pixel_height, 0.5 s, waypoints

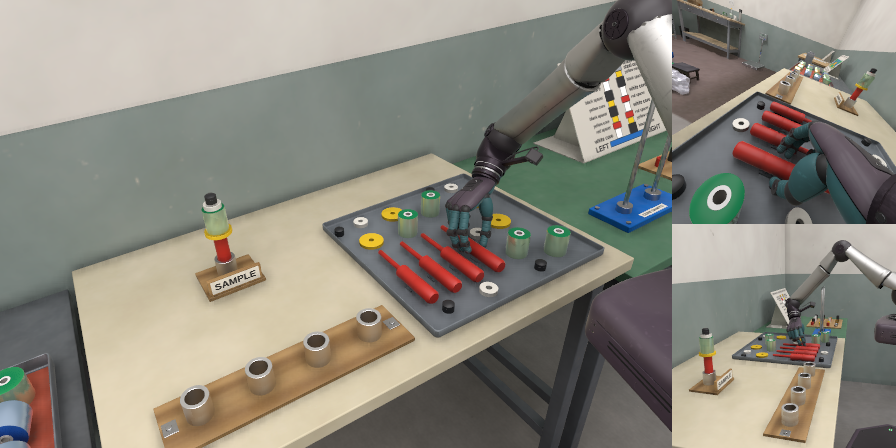R 243 599 840, 3 92 -38, -86 -17 -49, 35, tips 15 22 124, 24 72 125, 7 72 125, -10 40 66, -21 39 59. Base. Camera 628, -4 53 84, 100 7 0

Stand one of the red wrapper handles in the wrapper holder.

R472245024500501500490t500505500i500495500m500495500r500500500l500500500 B500500500
